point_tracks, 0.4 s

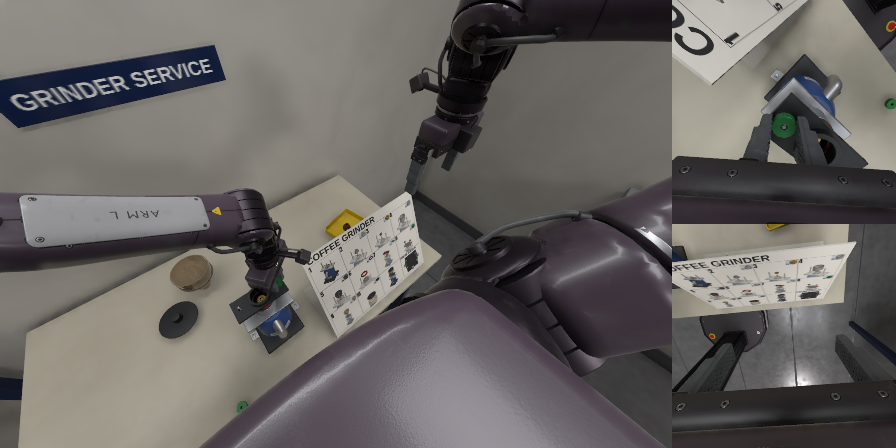R 192 -99 455, 0 64 77, 79 -48 39, 110. L -152 149 576, -1 64 77, -23 75 -62, 25. Base. Camera 752, 0 -64 -77
0: (453.6, 114.4, 0.362)
1: (408.4, 187.4, 0.429)
2: (448.3, 162.4, 0.480)
10: (264.7, 256.5, 0.483)
11: (272.2, 289.0, 0.562)
12: (279.1, 273.1, 0.590)
base: (0.000, 0.000, 0.000)

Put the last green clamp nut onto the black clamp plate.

0: (453.9, 114.5, 0.363)
1: (408.7, 187.4, 0.430)
2: (448.5, 162.4, 0.481)
10: (265.0, 256.3, 0.482)
11: (271.4, 291.8, 0.556)
12: (280.3, 270.5, 0.593)
